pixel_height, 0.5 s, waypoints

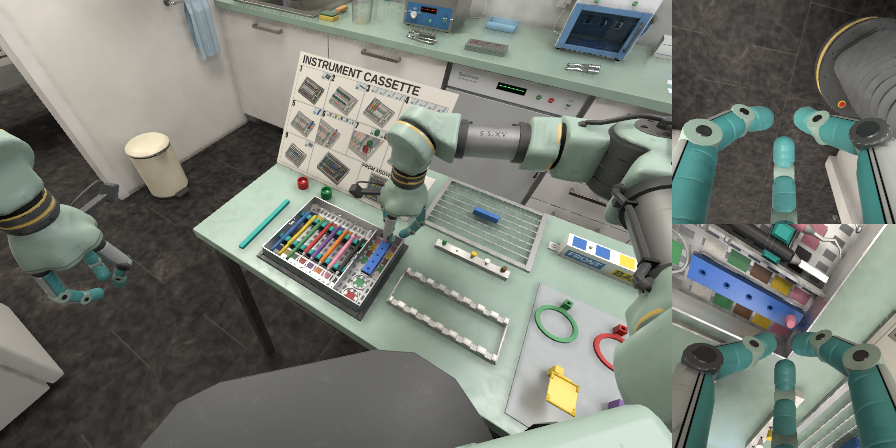R 128 511 423, 1 100 0, 56 -1 83, 16, tips 0 -16 147, 13 8 146, -14 9 147. L -362 423 249, 1 100 0, 99 -1 15, 20, tips 0 18 146, 16 -9 147, -15 -9 147. Base. Head -11 49. Camera 567, 0 75 66, 100 0 0

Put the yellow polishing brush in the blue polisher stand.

R448239059500500500501t500498500i501501501m499500500 L104281144500500500501t500501501i499500500m500500500 B500500500
